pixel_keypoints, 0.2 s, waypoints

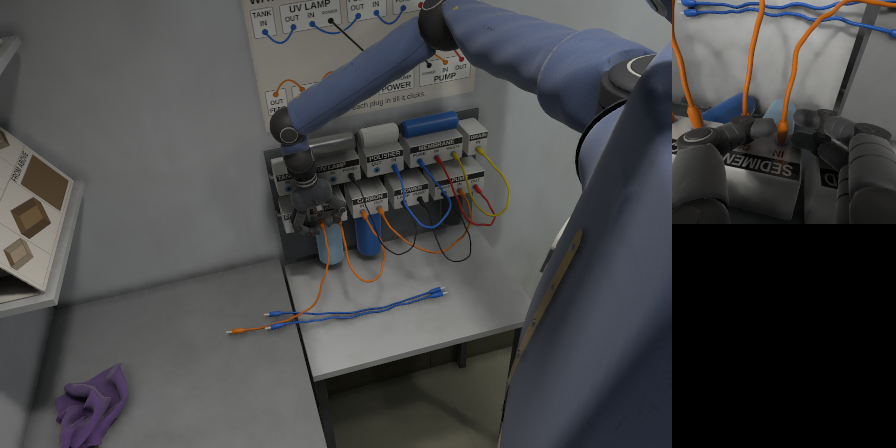R -38 9 1560, 21 66 72, -94 35 -5, 18, tips 0 -21 159, 15 20 160, -15 19 160. Base. Camera 1883, -9 -79 -61

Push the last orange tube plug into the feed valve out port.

R475453486490496487479501487t500499501i500499500m500500499 B500500500
